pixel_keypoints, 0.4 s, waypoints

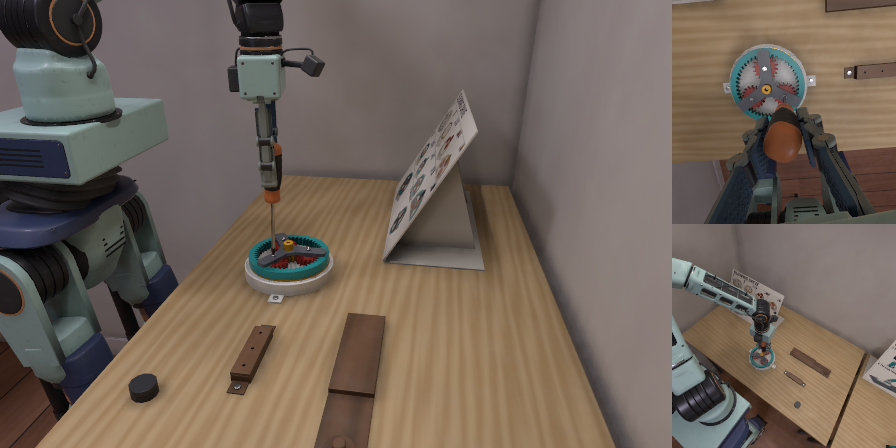R -109 -89 804, 1 91 42, 0 42 -91, 32. Base. Camera 466, -1 -91 -42

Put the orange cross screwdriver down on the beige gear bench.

R427295493434402489432413498 B500500500
